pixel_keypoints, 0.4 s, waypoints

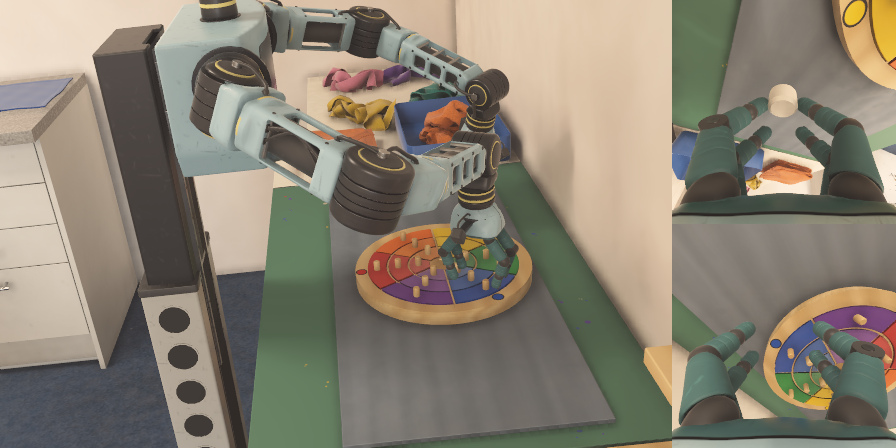R 244 81 1334, 11 87 47, -86 -15 49, 59, tips 19 -37 131, 19 38 131, -19 38 131, -19 -38 131. L 288 -106 1704, -6 74 67, -84 33 -43, 27, tips 19 21 131, 19 -23 131, -19 -22 131, -19 22 131. Base. Camera 812, -10 -89 -45

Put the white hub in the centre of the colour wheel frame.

R623492421651599421601584426t500500500i500501500m500500500r500500500 L619403417602479421617469421t500499500i500503500m500500500r500500500 B500500500
